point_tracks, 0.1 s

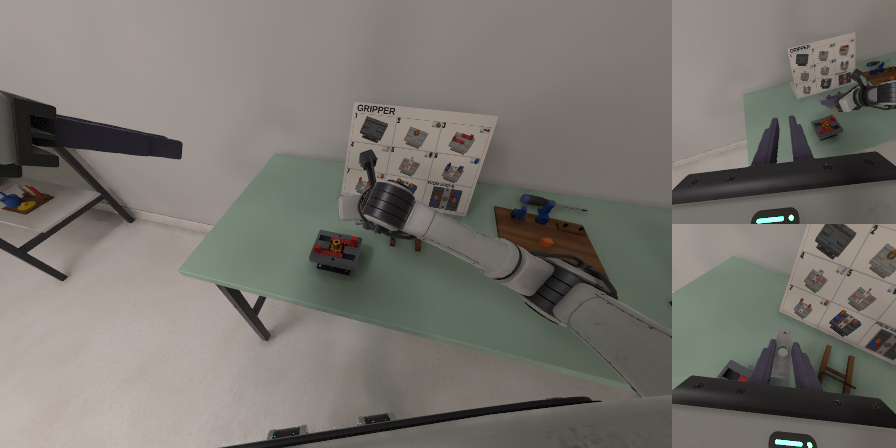R 61 -45 590, -6 -7 100, 100 -8 6, 29. L -233 -105 303, 35 -15 92, 90 32 -29, 19. Base. Head -7 48. Camera 530, 0 -67 -74
0: (367.7, 205.6, 0.471)
1: (348.9, 206.5, 0.589)
2: (367.4, 205.2, 0.592)
10: (13.2, 121.4, 0.192)
11: (172.2, 148.6, 0.297)
12: (152.7, 142.4, 0.308)
base: (0.000, 0.000, 0.000)
head: (-0.114, 0.831)

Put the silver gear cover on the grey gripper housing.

0: (350.7, 218.0, 0.448)
1: (345.2, 216.3, 0.568)
2: (353.1, 216.6, 0.568)
10: (13.0, 122.0, 0.192)
11: (172.1, 149.0, 0.297)
12: (152.6, 142.7, 0.308)
head: (-0.113, 0.831)
